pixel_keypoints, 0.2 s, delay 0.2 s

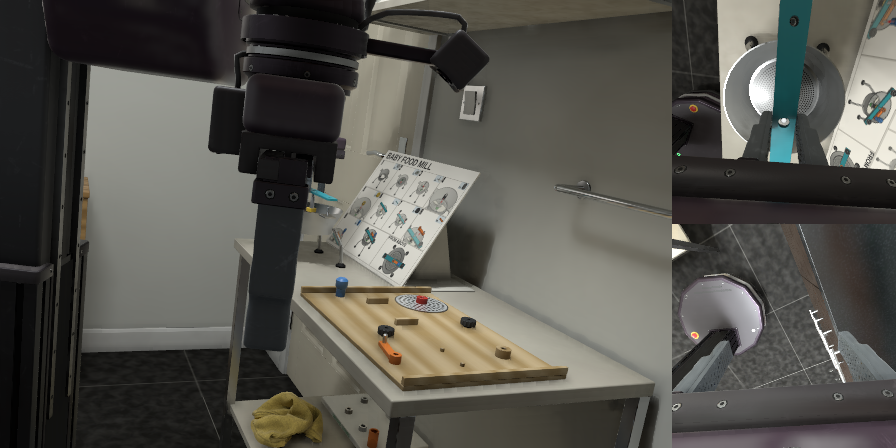R -36 39 370, -13 97 18, 3 19 -98, 110. L -50 -85 1448, -14 97 18, 90 4 44, 23. Base. Camera 360, 13 -97 -18

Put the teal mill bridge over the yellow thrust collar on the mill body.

R463290500 L483374502484451501470450503 B500500500
